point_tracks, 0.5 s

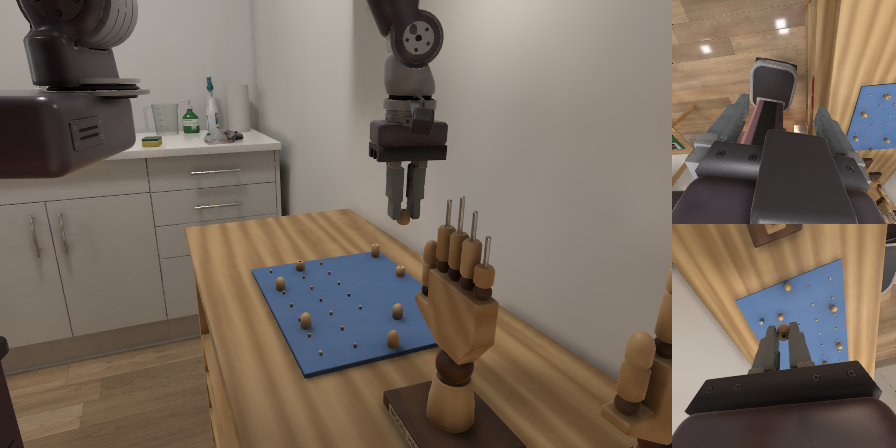R 96 -21 638, -1 95 32, -98 6 -20, 17. L -470 -156 862, 0 95 31, 100 -3 7, 94. Base. Camera 394, 0 -95 -31
0: (407.6, 122.2, 0.599)
1: (415.1, 207.4, 0.641)
2: (390.1, 208.8, 0.634)
10: (79.3, 76.2, 0.825)
11: (121.1, 141.5, 0.866)
12: (59.7, 142.3, 0.858)
base: (0.000, 0.000, 0.000)

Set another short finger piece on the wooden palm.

0: (439.8, 67.4, 0.485)
1: (438.9, 175.8, 0.526)
2: (423.5, 176.8, 0.520)
10: (79.3, 76.2, 0.825)
11: (121.2, 141.5, 0.866)
12: (59.7, 142.3, 0.858)
